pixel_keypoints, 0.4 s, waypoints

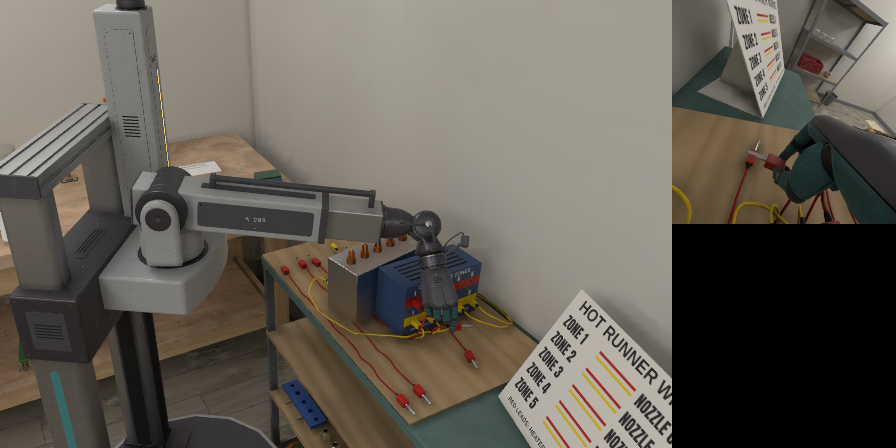R 265 227 1540, 20 84 51, 6 51 -86, 0, tips 15 40 120, 16 64 122, 7 32 71, -8 29 64, -17 31 57. Base. Camera 1884, 1 -88 -48

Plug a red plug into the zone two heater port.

R607580499610635503615642504t507537476i508459479m500500500r500500499l500500501 B500500500
